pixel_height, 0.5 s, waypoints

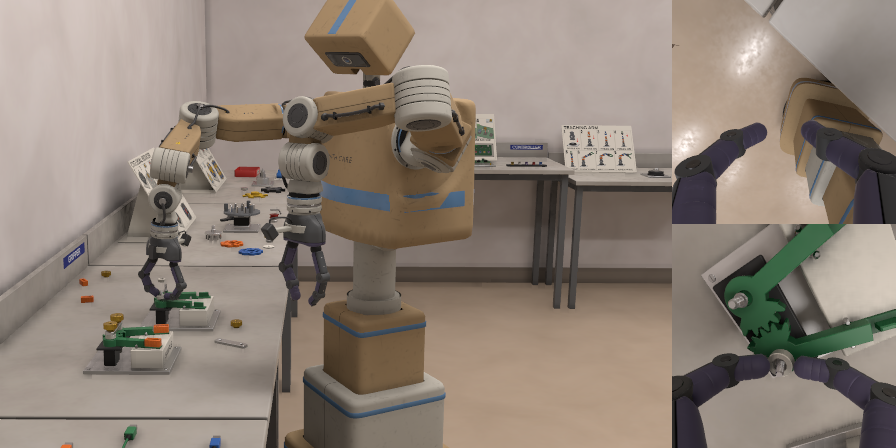R -385 540 1834, -7 100 5, 85 9 -52, 17, tips 0 -18 129, 0 15 130. L -51 412 1433, 0 100 0, -69 0 72, 27, tips 0 22 146, 0 -22 146. Base. Camera 602, 0 20 98, 100 -1 0

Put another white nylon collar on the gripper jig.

R161288083497500495512t500495501i500507501 L303294190500500500501t500501500i500500500 B500500500
